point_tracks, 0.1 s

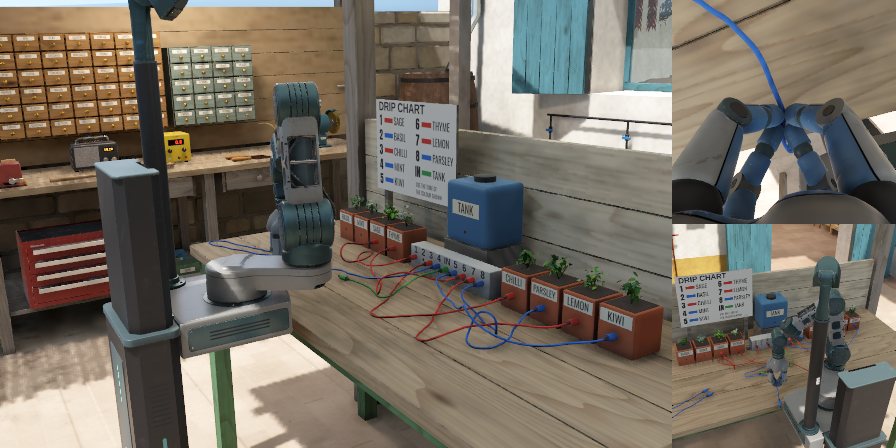R -124 111 1827, 3 97 25, -56 22 -79, 7, tips 0 -13 158, 14 0 159, 0 13 159, -13 0 159. Base. Camera 1466, -3 -97 -24
0: (286.4, 221.2, 1.797)
1: (291.8, 263.3, 1.838)
2: (285.5, 266.1, 1.817)
3: (0.000, -0.013, 0.158)
4: (0.014, 0.000, 0.159)
5: (0.000, 0.013, 0.159)
6: (-0.013, 0.000, 0.159)
base: (0.000, 0.000, 0.000)

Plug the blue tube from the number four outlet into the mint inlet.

0: (287.9, 215.9, 1.825)
1: (293.1, 258.1, 1.861)
2: (287.2, 259.7, 1.848)
3: (0.000, -0.008, 0.156)
4: (0.006, 0.000, 0.155)
5: (0.000, 0.006, 0.155)
6: (-0.005, 0.000, 0.155)
